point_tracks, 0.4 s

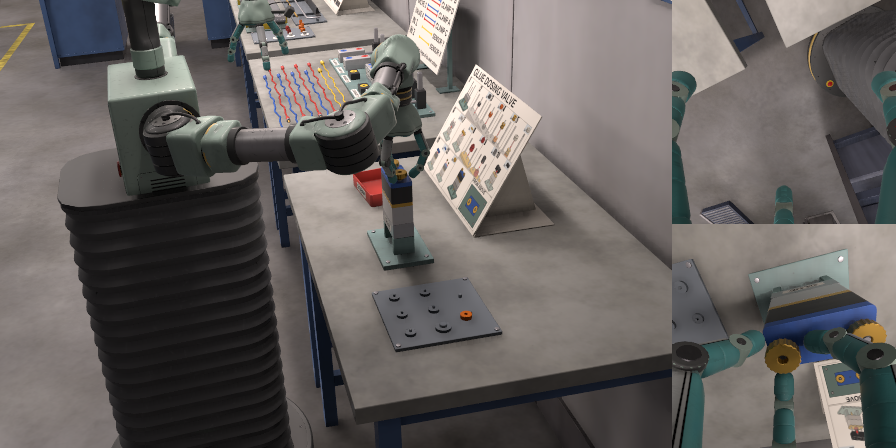R 130 -107 1655, 7 89 45, 55 -41 73, 37, tips 0 -26 146, 23 14 146, -23 13 146. L -192 -427 2057, 7 89 45, 25 42 -87, 142, tips 0 82 147, 71 -41 147, -71 -41 147. Base. Camera 864, -7 -89 -45
0: (396.4, 115.4, 1.601)
1: (391.5, 175.9, 1.634)
2: (405.1, 165.8, 1.676)
3: (0.000, -0.026, 0.146)
4: (0.023, 0.014, 0.146)
5: (-0.023, 0.013, 0.146)
10: (254.4, 8.9, 2.003)
11: (265.6, 64.2, 1.987)
12: (254.7, 48.9, 2.128)
13: (0.000, 0.082, 0.147)
14: (0.071, -0.041, 0.147)
15: (-0.071, -0.041, 0.147)
base: (0.000, 0.000, 0.000)

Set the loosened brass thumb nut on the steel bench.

0: (396.5, 115.2, 1.600)
1: (393.0, 175.1, 1.636)
2: (404.0, 166.1, 1.673)
3: (0.000, -0.022, 0.146)
4: (0.020, 0.012, 0.146)
5: (-0.020, 0.011, 0.146)
10: (254.3, 8.9, 2.003)
11: (265.5, 64.2, 1.986)
12: (254.7, 48.9, 2.128)
